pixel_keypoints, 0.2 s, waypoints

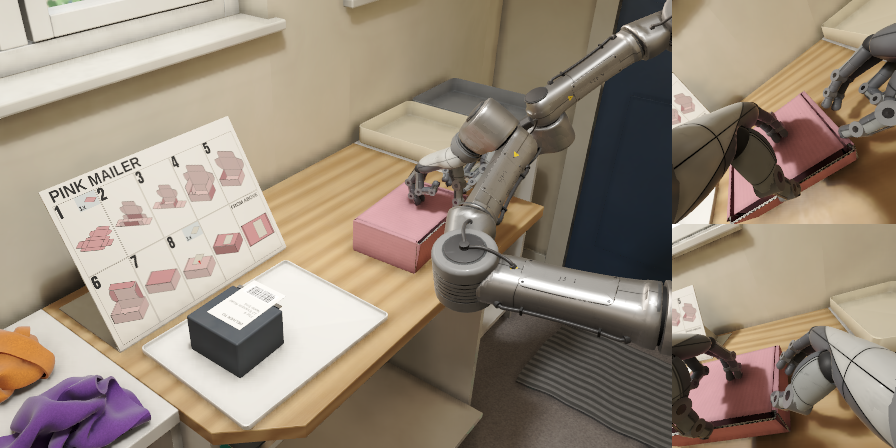R 271 -92 1490, -62 79 -6, -59 -41 70, 34, tips 14 26 134, 26 76 136, 7 76 135, -11 43 71. L 216 -46 1415, 3 87 50, 81 27 -52, 71, tips 11 -7 134, 26 -95 135, 7 -94 135, -11 -43 71. Base. Camera 1591, 0 -85 -52

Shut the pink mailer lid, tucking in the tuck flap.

R651379502629449501610434504t499495501i500500500m500500500r500500500 L602389500620474499580458501t500500500i500500500m500499500r500500499 B500500500
